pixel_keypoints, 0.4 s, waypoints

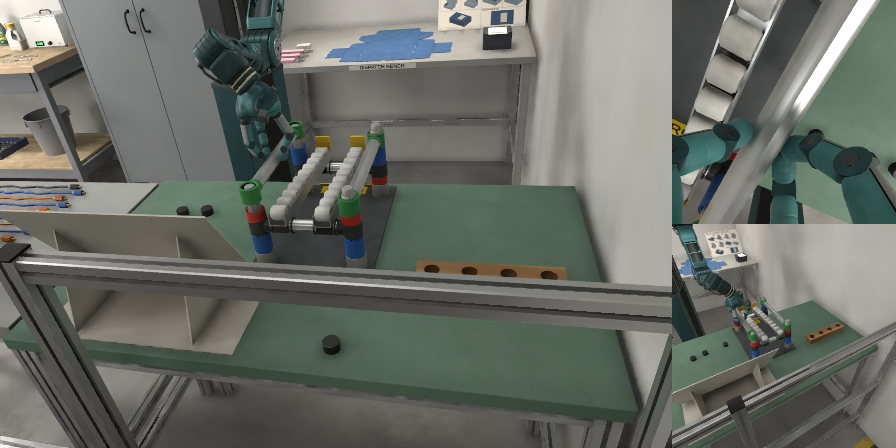R -152 -155 1143, 12 83 54, -96 -4 26, 15, tips 0 -35 153, 6 3 152, -5 3 153. Base. Camera 664, -11 -83 -54

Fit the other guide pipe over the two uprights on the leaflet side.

R423333511442408510424408511t500519493i481489486m524486482 B500500500
